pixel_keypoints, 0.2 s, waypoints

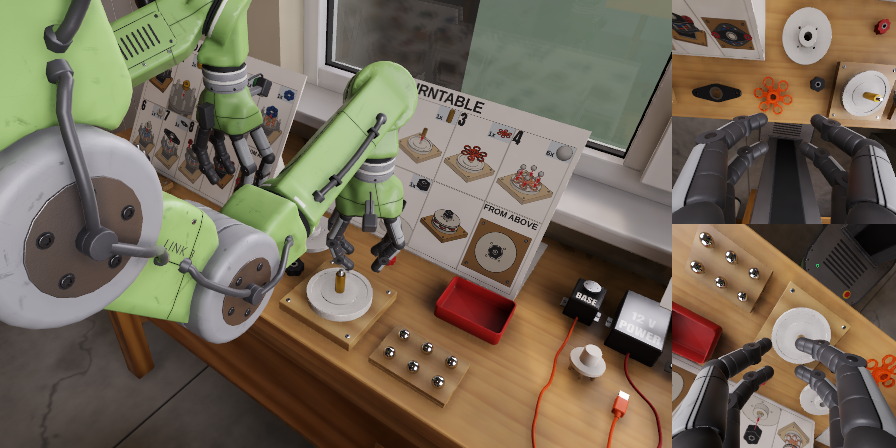R 41 47 747, -4 79 62, -100 -5 0, 25, tips 18 -20 147, 18 20 146, -18 20 147, -18 -20 147. L -159 -74 771, -5 79 61, 83 38 -42, 47, tips 18 37 147, 18 -26 147, -18 -26 147, -18 26 147. Base. Camera 1389, 4 -79 -62

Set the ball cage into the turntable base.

R548457486553559483527553490t500500499i500499500m500500500r500500500 L390334517409445521385430510t500487500i500506500m500506500r500494500
